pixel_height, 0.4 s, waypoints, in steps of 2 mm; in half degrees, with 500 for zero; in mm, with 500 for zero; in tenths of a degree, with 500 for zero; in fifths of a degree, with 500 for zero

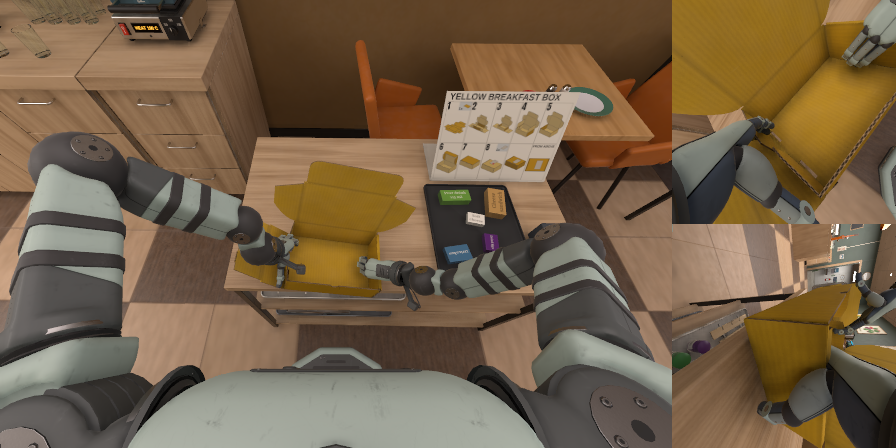R 109 789 306, -3 82 57, -100 -6 4, 38, tips 13 11 104, 17 62 105, 3 61 105, -11 61 102. L -129 696 273, -2 96 -28, -17 -28 -94, 81, tips 12 31 90, 18 -109 91, 5 -109 92, -13 -112 87. Base. Head 0 60. Camera 1553, 0 87 50, 100 0 0

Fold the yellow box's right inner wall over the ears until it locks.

R371264384502500500495t499506500i500500500m500500500r500500500 L287264429500500500499t500499500i500501501m489497497r514508504 B500500500
